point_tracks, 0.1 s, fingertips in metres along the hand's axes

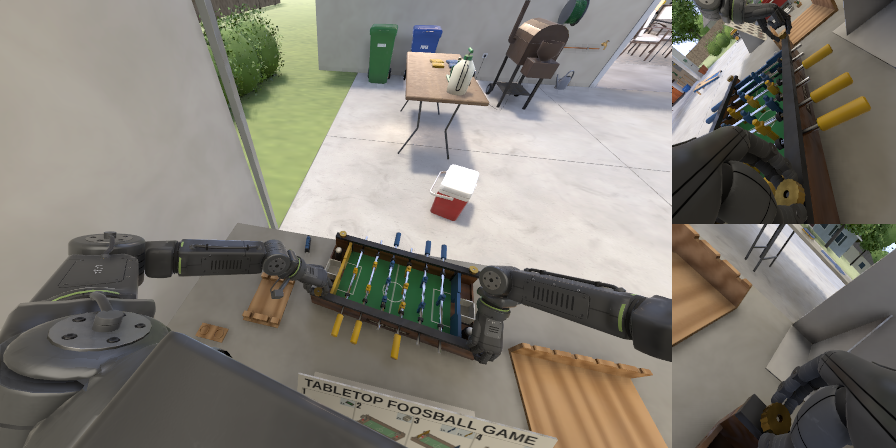R 368 318 581, -1 66 75, -24 73 -64, 24, tips 13 20 105, 20 57 106, 5 57 105, -8 34 56, -18 33 50. L -55 205 681, 0 67 75, -100 4 -3, 18, tips 13 -25 104, 20 -54 105, 6 -56 105, -8 -36 47, -18 -35 43. Base. Camera 746, 0 -66 -75
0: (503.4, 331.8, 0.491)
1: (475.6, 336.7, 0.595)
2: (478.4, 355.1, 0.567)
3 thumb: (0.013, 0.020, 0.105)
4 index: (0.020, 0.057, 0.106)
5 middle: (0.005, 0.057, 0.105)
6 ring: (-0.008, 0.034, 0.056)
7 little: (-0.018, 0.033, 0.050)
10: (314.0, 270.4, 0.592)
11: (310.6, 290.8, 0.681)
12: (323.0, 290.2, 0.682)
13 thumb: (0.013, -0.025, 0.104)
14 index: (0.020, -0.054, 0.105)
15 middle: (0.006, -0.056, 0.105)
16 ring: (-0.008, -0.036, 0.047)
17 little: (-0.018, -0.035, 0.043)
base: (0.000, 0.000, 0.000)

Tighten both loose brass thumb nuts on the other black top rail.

0: (503.8, 331.7, 0.491)
1: (476.6, 340.3, 0.589)
2: (477.9, 351.1, 0.572)
3 thumb: (0.013, 0.023, 0.105)
4 index: (0.020, 0.051, 0.106)
5 middle: (0.005, 0.051, 0.105)
7 little: (-0.018, 0.033, 0.049)
10: (313.8, 270.3, 0.592)
11: (312.9, 290.5, 0.681)
12: (320.4, 290.2, 0.682)
13 thumb: (0.014, -0.038, 0.100)
14 index: (0.019, -0.048, 0.103)
15 middle: (0.005, -0.050, 0.103)
